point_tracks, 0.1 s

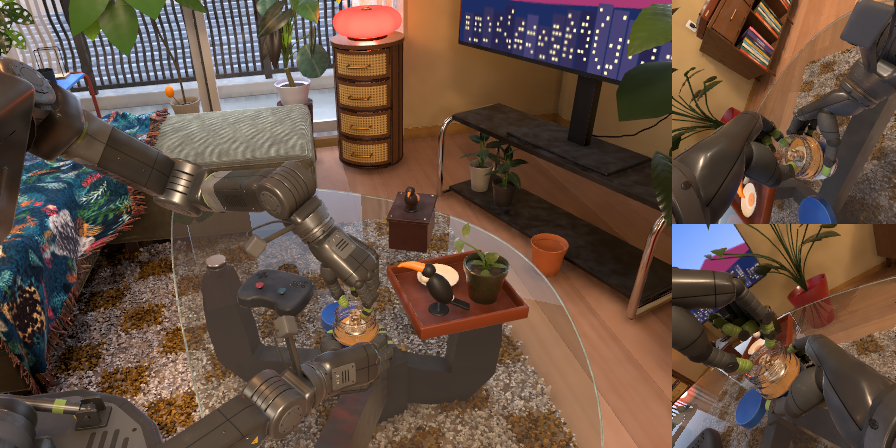R 33 190 896, 8 -19 98, 100 -3 -8, 69, tips 15 6 125, 21 90 126, 4 90 126, -12 90 122, -27 86 110. L 30 135 865, 16 77 62, -79 -27 55, 15, tips 15 -26 124, 15 -68 125, 6 -43 74, -10 -40 66, -22 -39 60. Camera 680, -6 -86 -51
0: (351.3, 367.1, 0.779)
1: (328.7, 334.9, 0.900)
2: (380.8, 334.4, 0.893)
3: (0.015, 0.006, 0.125)
4: (0.021, 0.090, 0.126)
5: (0.004, 0.090, 0.126)
6: (-0.012, 0.090, 0.122)
7: (-0.027, 0.086, 0.110)
10: (341.7, 251.3, 0.791)
11: (344.6, 301.5, 0.874)
12: (362.0, 309.1, 0.855)
13: (0.015, -0.026, 0.124)
14: (0.015, -0.068, 0.125)
15: (0.006, -0.043, 0.074)
16: (-0.010, -0.040, 0.066)
17: (-0.022, -0.039, 0.060)

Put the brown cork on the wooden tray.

0: (351.4, 367.2, 0.779)
1: (333.0, 334.9, 0.899)
2: (376.6, 334.6, 0.893)
3: (0.018, 0.055, 0.113)
4: (0.020, 0.061, 0.123)
5: (0.004, 0.075, 0.124)
6: (-0.013, 0.082, 0.122)
10: (341.8, 254.2, 0.792)
11: (345.8, 304.5, 0.875)
12: (360.9, 311.1, 0.858)
13: (0.016, -0.030, 0.124)
14: (0.015, -0.065, 0.125)
15: (0.006, -0.044, 0.075)
17: (-0.021, -0.039, 0.060)
